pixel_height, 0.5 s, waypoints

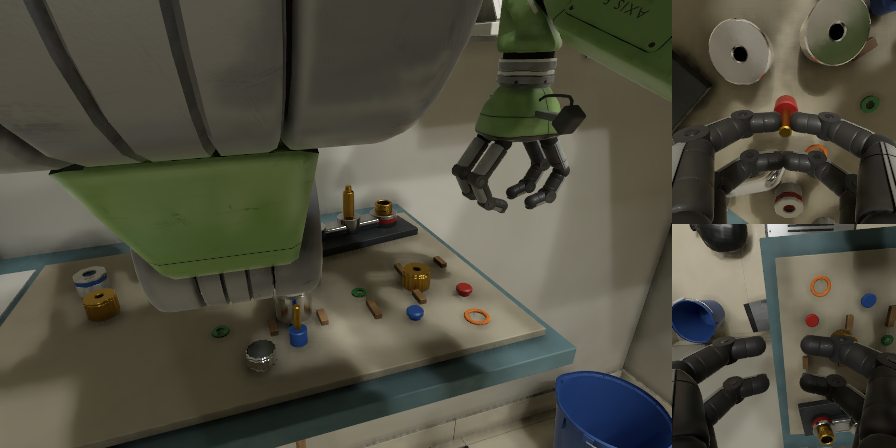R 214 198 487, 0 100 0, -97 0 -24, 26, tips 19 -21 131, 18 21 131, -18 21 130, -18 -21 130. L -130 271 507, 0 100 0, -34 0 -94, 4, tips 19 11 130, 18 -9 130, -18 -6 128, -18 6 128. Base. Camera 336, -1 41 91, 100 3 0

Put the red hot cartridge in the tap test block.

R505206138t500499500i500501500m500500500r500500500 L288211112500481499496t500499499i500504499m500501500r500499500 B500500500
